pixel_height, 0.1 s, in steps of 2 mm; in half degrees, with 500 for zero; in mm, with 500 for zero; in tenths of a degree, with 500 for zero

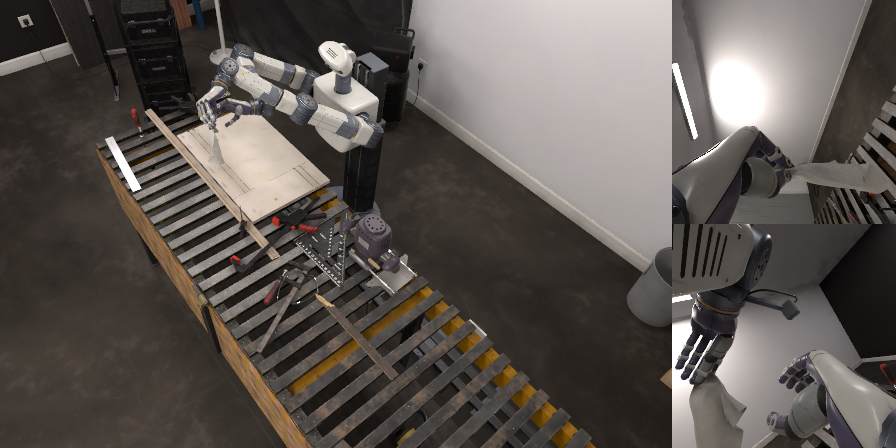R -402 1291 1576, -46 17 -87, -82 -47 34, 42, tips 16 18 125, 21 75 126, 4 75 126, -13 76 122, -27 78 109. L -406 1209 1440, 23 68 -70, 82 26 52, 0, tips 13 -45 123, 22 -50 125, 3 -50 127, -12 -47 122, -27 -48 110. Base. Camera 2492, 3 77 63, 100 -4 0

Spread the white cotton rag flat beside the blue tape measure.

R220119600500500500501t500500500i501501499m500500500r500500500l500500500 L211125641500500500500t509462476i495526486m502515491r500500500l500500500 B500500500
